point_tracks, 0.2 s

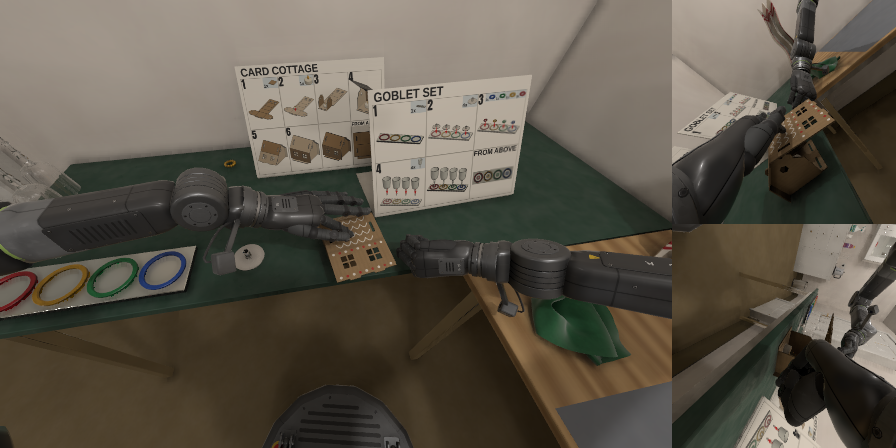R 159 49 520, -28 -34 90, -93 34 -16, 0, tips 22 44 80, 17 48 125, 6 43 74, -10 40 66, -23 39 60. L -28 31 468, 33 48 81, -91 38 15, 11, tips 54 -101 79, 25 -103 125, 4 -151 105, -18 -144 98, -40 -122 87. Base. Head 3 40. Camera 473, -1 -64 -77
0: (444.1, 274.1, 0.413)
1: (410.2, 243.6, 0.522)
2: (402.4, 246.8, 0.519)
3: (0.022, 0.044, 0.080)
4: (0.017, 0.048, 0.125)
5: (0.006, 0.043, 0.074)
6: (-0.010, 0.040, 0.066)
7: (-0.023, 0.039, 0.060)
10: (291.9, 206.0, 0.371)
11: (313.9, 241.1, 0.470)
12: (328.0, 235.4, 0.466)
13: (0.054, -0.101, 0.079)
14: (0.025, -0.103, 0.125)
15: (0.004, -0.151, 0.105)
16: (-0.018, -0.144, 0.098)
17: (-0.040, -0.122, 0.087)
base: (0.000, 0.000, 0.000)
head: (0.053, 0.699)

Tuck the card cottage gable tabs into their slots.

0: (444.0, 274.0, 0.413)
1: (410.2, 243.5, 0.522)
2: (402.4, 246.7, 0.519)
3: (0.022, 0.044, 0.081)
5: (0.006, 0.043, 0.075)
6: (-0.009, 0.040, 0.066)
7: (-0.022, 0.038, 0.060)
10: (293.8, 215.4, 0.373)
11: (313.9, 244.0, 0.479)
12: (327.4, 238.7, 0.474)
14: (0.020, -0.101, 0.126)
15: (0.004, -0.154, 0.101)
17: (-0.039, -0.123, 0.085)
